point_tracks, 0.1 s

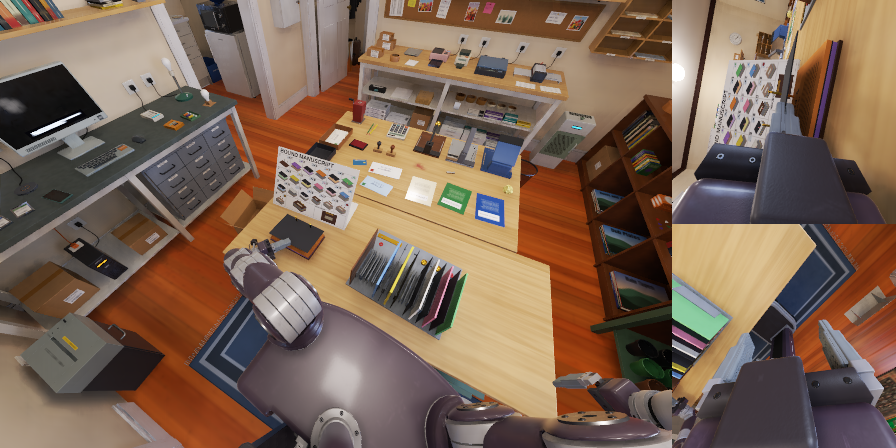R 522 389 468, 1 59 81, 39 74 -55, 94. L -216 81 1002, 87 -37 33, -2 65 76, 1. Base. Head 33 54. Camera 914, 0 -59 -81
0: (649.0, 415.1, 0.371)
1: (559.0, 378.7, 0.499)
2: (613.8, 444.0, 0.437)
10: (260.4, 252.2, 0.962)
11: (287.1, 242.5, 1.010)
12: (286.4, 239.8, 0.994)
base: (0.000, 0.000, 0.000)
head: (0.573, 0.937)

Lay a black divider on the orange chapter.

0: (648.8, 414.7, 0.372)
1: (558.9, 378.3, 0.500)
2: (613.6, 443.6, 0.437)
10: (261.0, 252.3, 0.968)
11: (287.5, 243.8, 1.020)
12: (287.1, 241.0, 1.005)
